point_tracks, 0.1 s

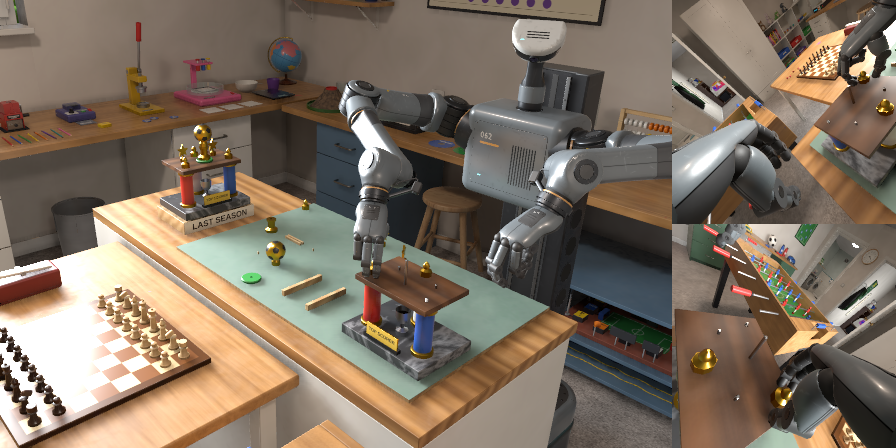R 82 91 1341, -3 92 39, -21 37 -90, 30, tips 17 23 124, 26 70 125, 6 70 124, -13 40 67. L 324 93 1157, -2 91 41, 89 -17 43, 35, tips 17 -21 123, 26 -72 124, 6 -72 124, -13 -40 66. Base. Camera 799, 2 -91 -40
0: (376.1, 213.7, 1.295)
1: (374.8, 260.4, 1.364)
2: (371.2, 270.6, 1.319)
3: (0.017, 0.023, 0.124)
4: (0.026, 0.070, 0.125)
5: (0.006, 0.070, 0.124)
6: (-0.013, 0.040, 0.067)
10: (518.8, 213.9, 1.109)
11: (520.7, 270.3, 1.169)
12: (498.1, 276.3, 1.145)
13: (0.017, -0.021, 0.123)
14: (0.026, -0.072, 0.124)
15: (0.006, -0.072, 0.124)
16: (-0.013, -0.040, 0.066)
base: (0.000, 0.000, 0.000)

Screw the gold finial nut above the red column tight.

0: (374.9, 213.1, 1.293)
1: (370.8, 259.9, 1.362)
2: (374.5, 270.4, 1.316)
3: (0.016, 0.022, 0.124)
4: (0.025, 0.070, 0.125)
10: (519.0, 214.0, 1.108)
11: (520.8, 270.5, 1.169)
12: (498.4, 276.5, 1.145)
13: (0.018, -0.021, 0.123)
14: (0.026, -0.072, 0.125)
15: (0.006, -0.073, 0.124)
16: (-0.013, -0.041, 0.066)
